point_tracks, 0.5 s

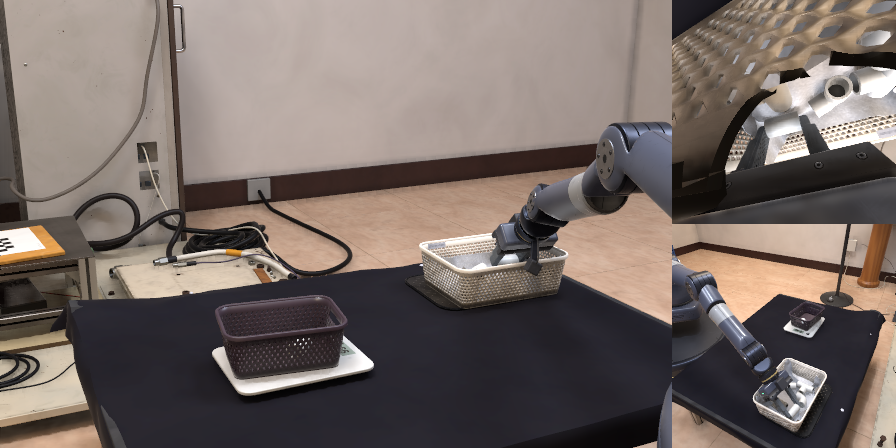R 348 69 1653, -16 46 87, -97 9 -23, 46. Camera 577, 0 -96 -28
0: (528.6, 230.4, 1.549)
1: (521.4, 255.6, 1.661)
2: (491.6, 258.7, 1.646)

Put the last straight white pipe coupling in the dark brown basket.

0: (532.9, 208.6, 1.525)
1: (523.1, 235.9, 1.636)
2: (497.4, 238.4, 1.624)
